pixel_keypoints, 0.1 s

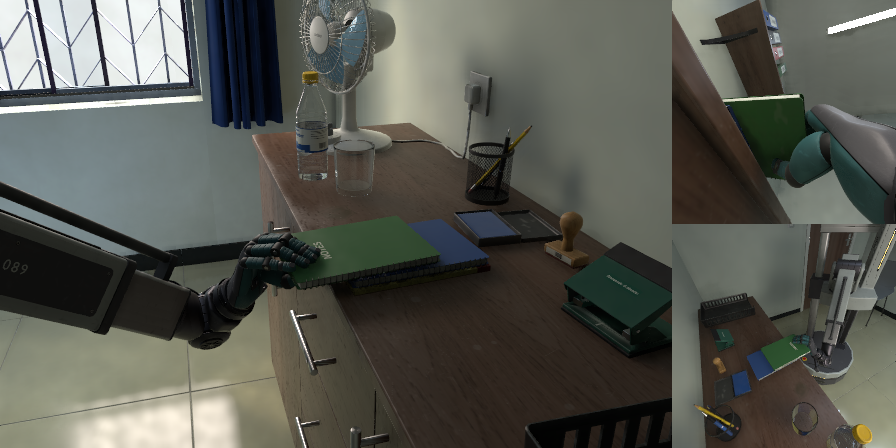R -34 52 811, 91 2 -40, -15 -91 -38, 9, tips 14 34 122, 21 58 121, 4 57 122, -12 58 119, -27 60 108. Camera 404, -1 -91 -41

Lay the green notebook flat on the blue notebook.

R403548500477564498475545502t501516494i500498499m500495498r501497499l500501500
